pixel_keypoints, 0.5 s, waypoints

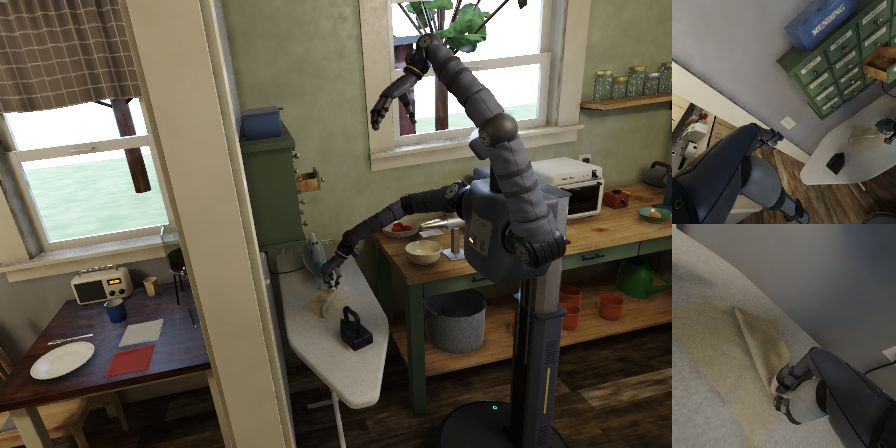R -13 266 1802, 10 93 36, -95 20 -25, 0, tips 14 35 124, 18 49 125, 7 44 65, -10 42 58, -22 41 53. L 170 -295 1242, 10 93 36, 98 -16 14, 96, tips 15 12 123, 21 -106 124, 4 -106 125, -13 -107 122, -28 -104 102. Camera 1794, -10 -93 -36

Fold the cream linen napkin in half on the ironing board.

R493554500500590501492594499t501490500i498521501m499499509r500499508l501498507 L555284500
